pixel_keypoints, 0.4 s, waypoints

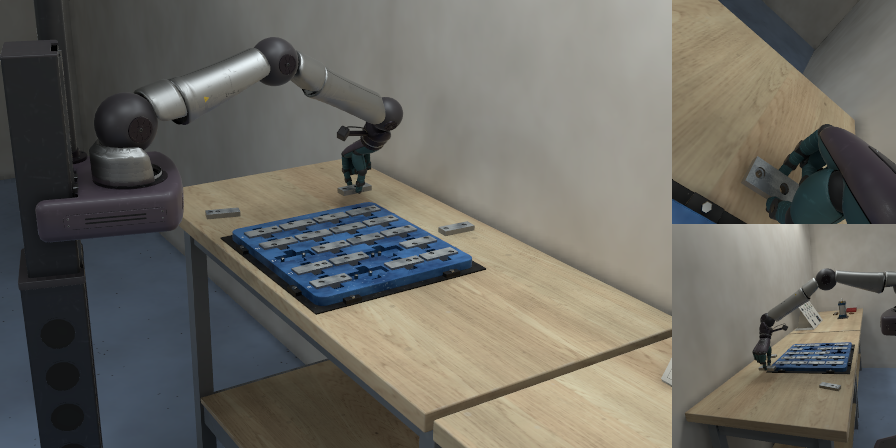R 46 -94 2328, 0 93 37, -52 -31 80, 12, tips 15 28 124, 15 66 125, 6 43 64, -9 41 58, -18 34 62. Base. Camera 810, 0 -93 -37

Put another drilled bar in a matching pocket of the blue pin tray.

R472385446474460448470456445t505542479i508459478m500500500r500500499l501500500 B500500500
